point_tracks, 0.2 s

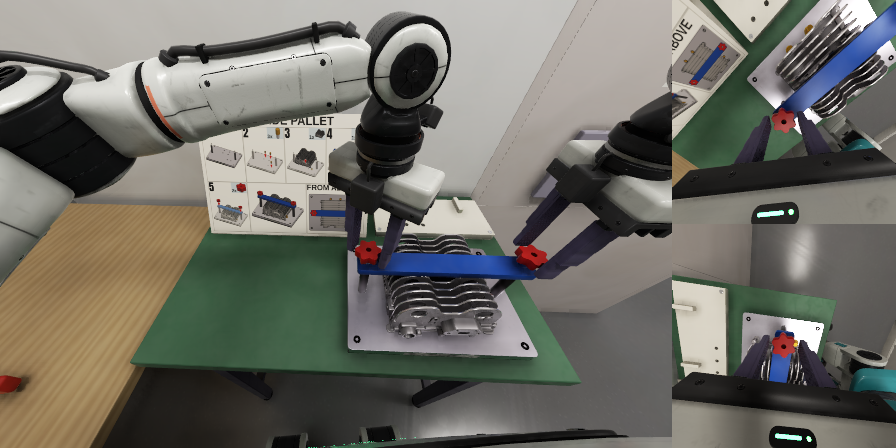R 326 50 366, 0 70 72, -4 72 -70, 54. L 54 44 374, 0 70 72, 80 43 -41, 50. Base. Head -4 46. Camera 460, 0 -70 -72
0: (595.3, 196.5, 0.280)
1: (522.0, 236.6, 0.392)
2: (548.4, 273.8, 0.340)
10: (377.5, 192.4, 0.288)
11: (386.3, 259.8, 0.360)
12: (350.1, 239.9, 0.389)
base: (0.000, 0.000, 0.000)
head: (-0.071, 0.800)

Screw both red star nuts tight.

0: (595.5, 196.6, 0.280)
1: (514.2, 239.0, 0.388)
2: (557.0, 270.7, 0.344)
10: (377.5, 191.7, 0.288)
11: (388.8, 251.8, 0.370)
12: (346.8, 246.5, 0.377)
